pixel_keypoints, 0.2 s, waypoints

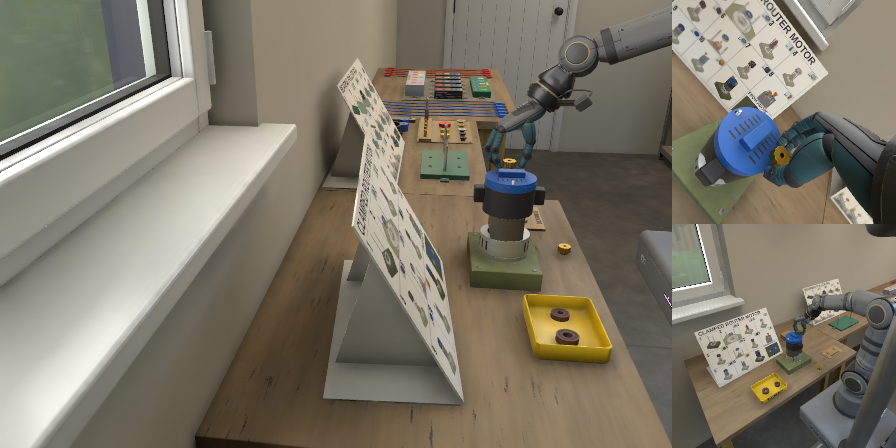R 325 -115 1171, 2 92 40, -100 2 1, 30, tips 12 18 105, 17 61 105, 3 61 105. Base. Camera 575, -1 -91 -40

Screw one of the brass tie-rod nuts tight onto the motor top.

R678311500681403509663409490t501500500i500500500m500501499 B500500500
